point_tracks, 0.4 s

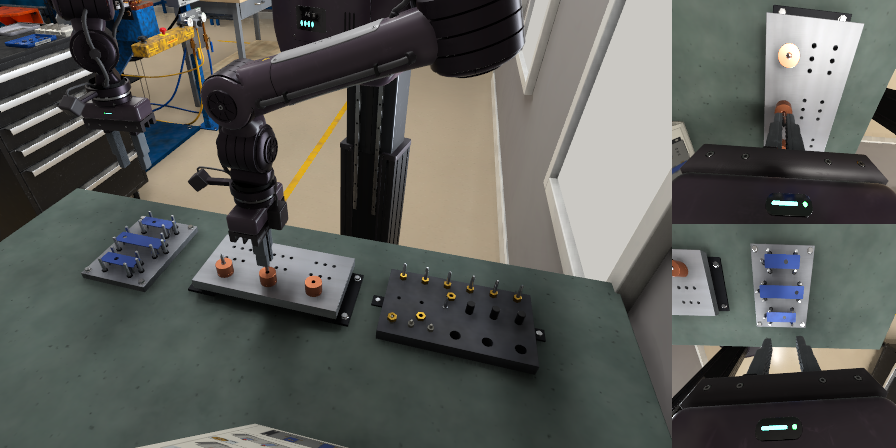R -389 -121 789, 0 79 61, -99 -10 13, 34. L -122 56 699, 1 79 61, 27 -59 76, 5. Base. Camera 571, 0 -79 -61
0: (112.3, 99.5, 0.715)
1: (146.4, 161.2, 0.785)
2: (120.4, 159.0, 0.792)
10: (254.6, 197.4, 0.625)
11: (266.4, 251.0, 0.708)
12: (260.6, 260.4, 0.689)
base: (0.000, 0.000, 0.000)

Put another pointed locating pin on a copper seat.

0: (112.4, 99.5, 0.715)
1: (146.5, 161.2, 0.785)
2: (120.4, 159.0, 0.792)
10: (255.1, 198.9, 0.626)
11: (266.1, 253.1, 0.708)
12: (261.4, 260.7, 0.692)
